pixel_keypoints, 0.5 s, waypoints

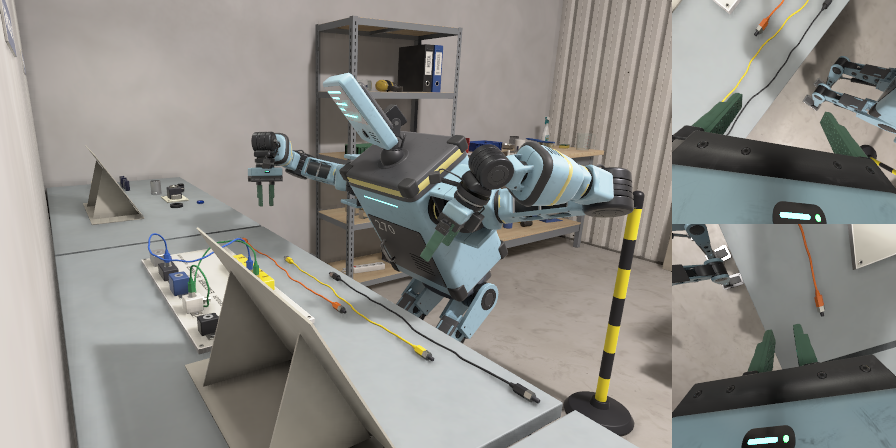R -242 -73 1628, 1 99 11, -90 6 -43, 27. L 223 49 1028, -40 78 49, 54 -23 81, 110. Base. Camera 1354, 1 -96 -27

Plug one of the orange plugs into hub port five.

R416445445418488482405490480 L629467500610521500588545500 B500500500
